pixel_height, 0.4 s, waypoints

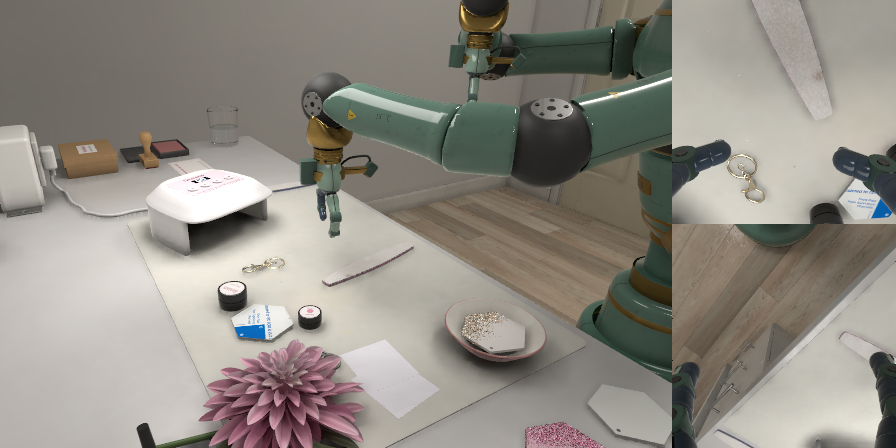R 210 154 756, 0 100 0, -24 0 -97, 83, tips 0 -50 96, 0 49 97. L -7 281 602, 0 100 0, 23 0 -97, 47, tips 0 28 85, 0 -30 87. Camera 350, 1 41 91, 100 -2 0

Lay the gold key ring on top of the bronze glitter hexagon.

R469113196 L315225067500489500495t500498499i500503498
